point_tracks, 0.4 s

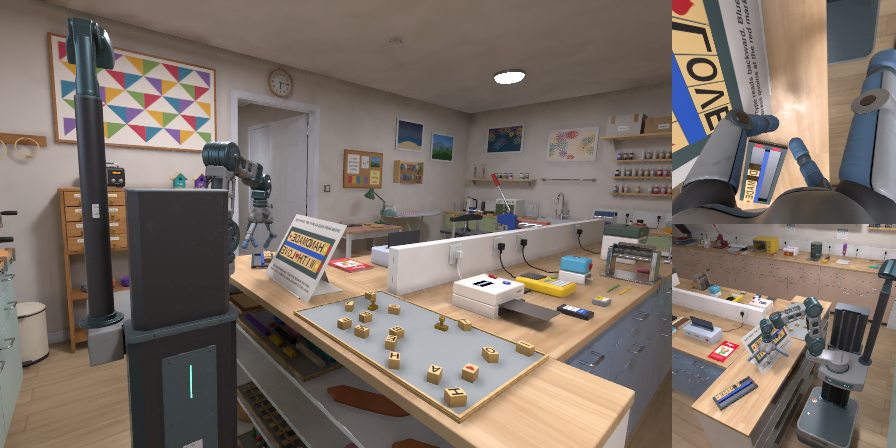R -321 85 1419, -3 99 14, -95 -7 30, 26, tips 0 -22 158, 124 0 138, 0 23 158, -124 0 138. Base. Camera 417, 3 -99 -13
0: (259.6, 215.0, 1.402)
1: (264.5, 243.5, 1.412)
2: (254.9, 242.5, 1.426)
3: (0.000, -0.022, 0.158)
4: (0.124, 0.000, 0.138)
5: (0.000, 0.023, 0.158)
6: (-0.124, 0.000, 0.138)
base: (0.000, 0.000, 0.000)

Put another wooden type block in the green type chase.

0: (262.2, 214.6, 1.290)
1: (267.0, 245.7, 1.296)
2: (257.4, 244.4, 1.315)
3: (0.000, -0.023, 0.158)
5: (0.000, 0.023, 0.157)
